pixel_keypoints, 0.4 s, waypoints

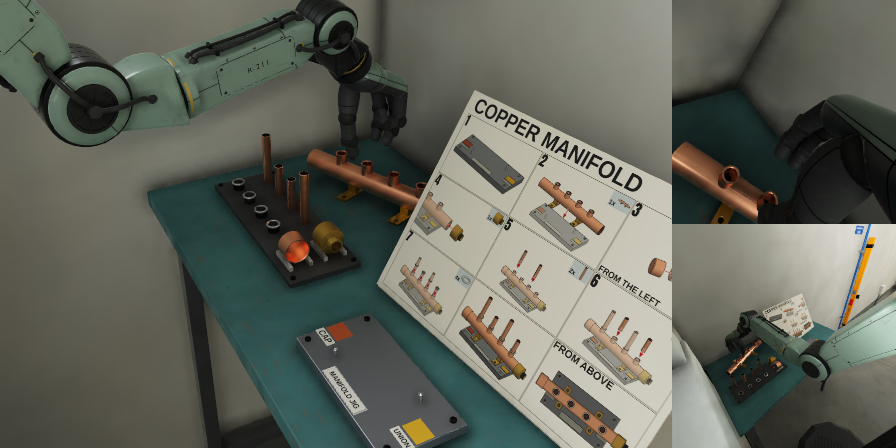R 53 -137 1209, 1 84 54, 65 -41 63, 53, tips 20 20 148, 31 92 150, 8 92 150, -14 48 80. Base. Camera 641, 0 -84 -54

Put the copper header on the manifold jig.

R546282477530398479556377477t500500500i500500500m500500500r500500500 B500500500
